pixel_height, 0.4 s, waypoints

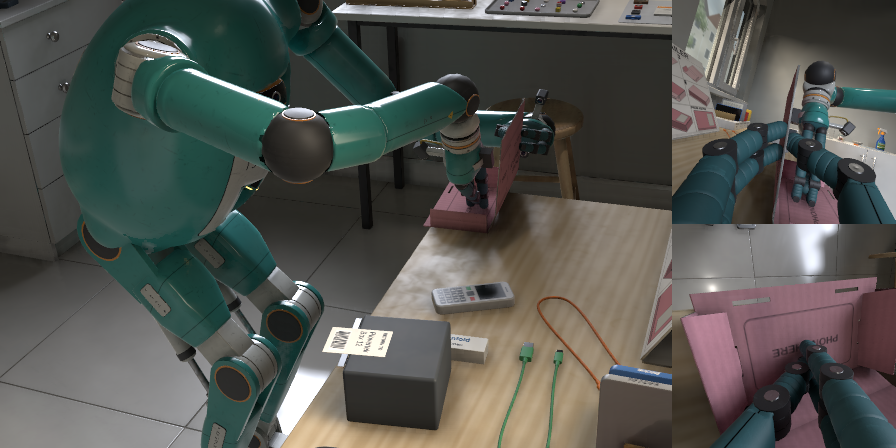R 172 707 1361, 15 93 32, 38 -36 85, 0, tips 0 21 144, 12 23 158, -12 22 157. L 266 631 1450, -29 -33 -90, -91 -19 37, 0, tips 0 9 145, 12 -4 146, -12 -7 146. Base. Camera 725, -4 47 88, 100 8 0

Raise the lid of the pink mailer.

R471209011499500501500t500514491i500491499m500487498 L517137095498500495501t500493497i500508496m500506497 B500500500
